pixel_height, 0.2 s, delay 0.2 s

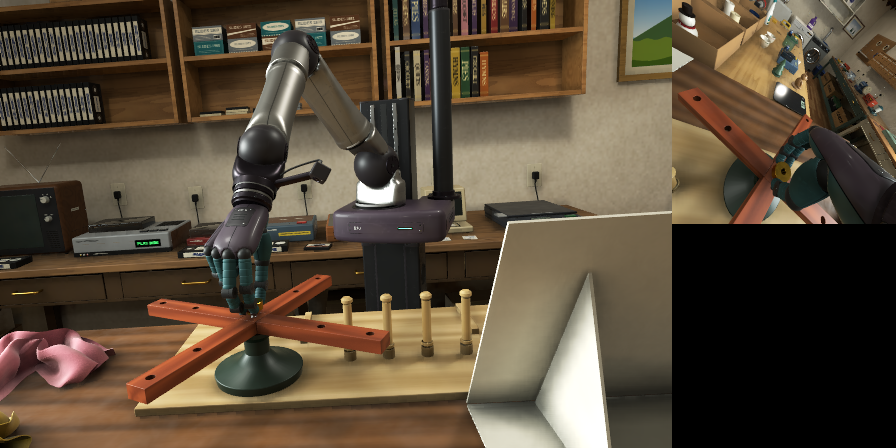R -132 225 625, 1 100 0, -29 1 -96, 20, tips 16 29 124, 23 63 124, 6 65 124, -10 43 56, -22 42 51. Base. Camera 348, -1 19 98, 100 7 0

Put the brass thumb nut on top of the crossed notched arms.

R254301121500594501485t502520494i498491498m500489496r500500500l500500500 B500500500
